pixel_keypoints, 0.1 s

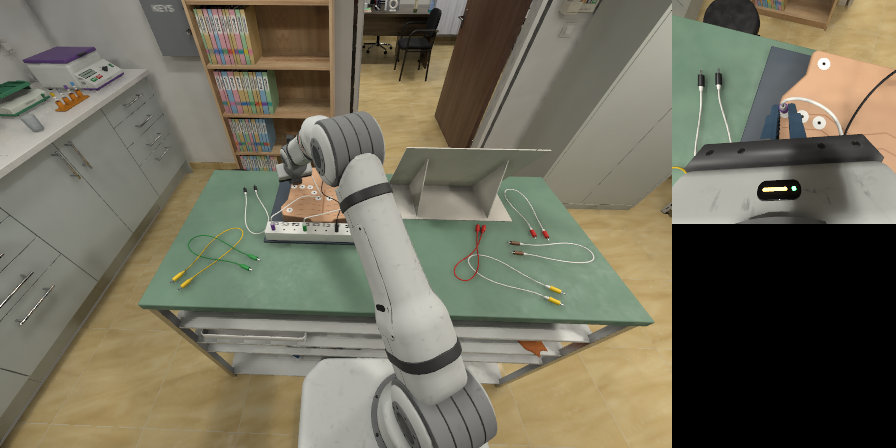R -156 -162 958, -19 15 97, 95 -24 22, 11. Base. Head 0 48. Camera 690, 0 -67 -74

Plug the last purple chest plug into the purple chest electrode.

R458416502454434503460432501 B500500500
